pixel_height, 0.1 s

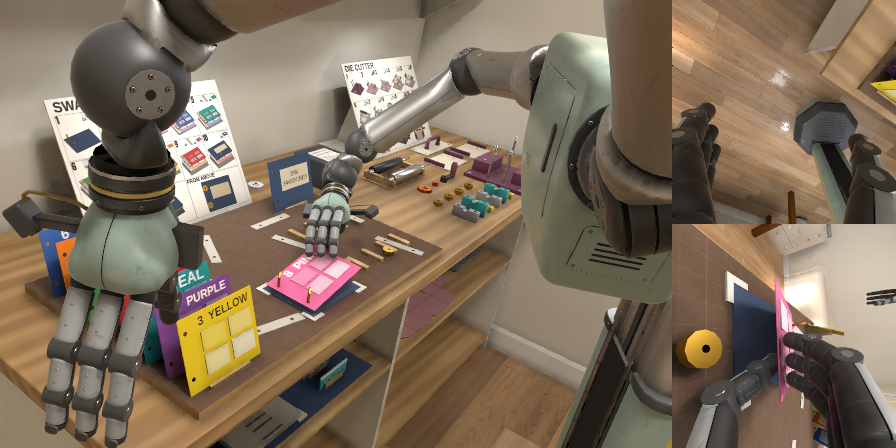R 53 548 1019, -10 34 -94, -21 -93 -31, 2, tips 0 -11 144, 23 8 146, 0 9 147, -23 8 146. L -122 341 409, 0 100 0, 16 0 99, 126, tips 0 76 145, 23 -74 147, 0 -74 147, -23 -74 147. Base. Camera 610, 6 43 90, 99 -14 0

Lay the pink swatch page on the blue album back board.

R321253061516497497506t500496500i500505500m500505500r500505500 L132356269500500500500 B500500500
